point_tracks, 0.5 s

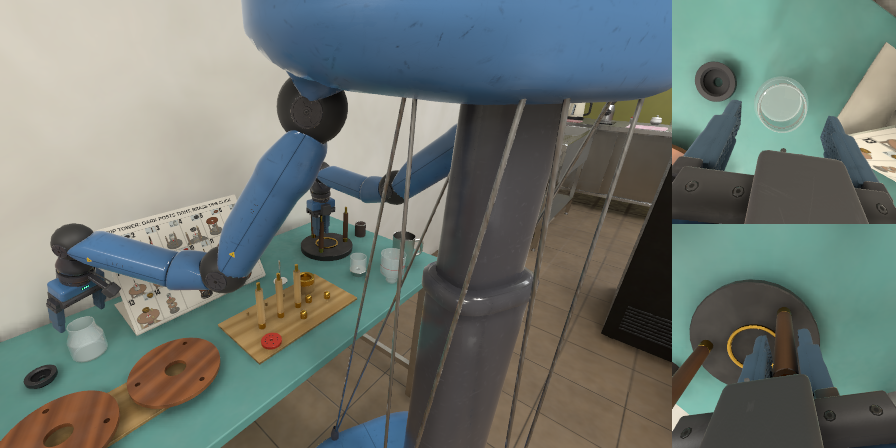R -56 24 1283, -1 91 41, -85 21 -49, 29. L -612 214 821, -32 80 51, 40 -37 84, 82. Base. Camera 662, 1 -91 -41
0: (319.8, 199.2, 1.234)
1: (325.7, 228.0, 1.295)
2: (314.3, 230.9, 1.271)
10: (76.0, 276.6, 0.761)
11: (99.8, 300.7, 0.864)
12: (55.7, 326.0, 0.779)
base: (0.000, 0.000, 0.000)

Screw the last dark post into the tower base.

0: (319.9, 199.1, 1.233)
1: (322.4, 228.8, 1.287)
2: (317.7, 230.0, 1.277)
10: (76.0, 276.6, 0.760)
11: (99.8, 300.7, 0.864)
12: (55.7, 326.0, 0.778)
